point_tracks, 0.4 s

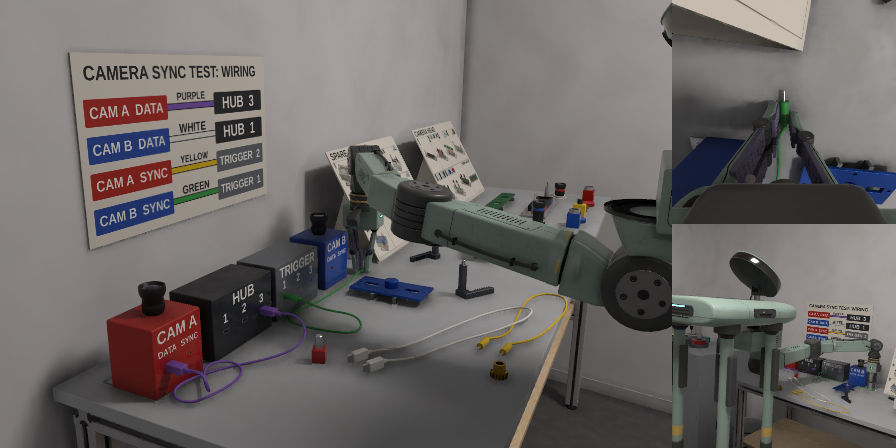R 63 95 1442, 0 97 24, 93 9 -35, 11. Base. Camera 1330, 0 -97 -25
0: (362.4, 213.8, 1.413)
1: (355.4, 262.9, 1.448)
2: (368.0, 264.4, 1.437)
base: (0.000, 0.000, 0.000)

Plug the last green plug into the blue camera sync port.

0: (362.4, 210.4, 1.411)
1: (357.7, 259.9, 1.444)
2: (365.8, 260.8, 1.437)
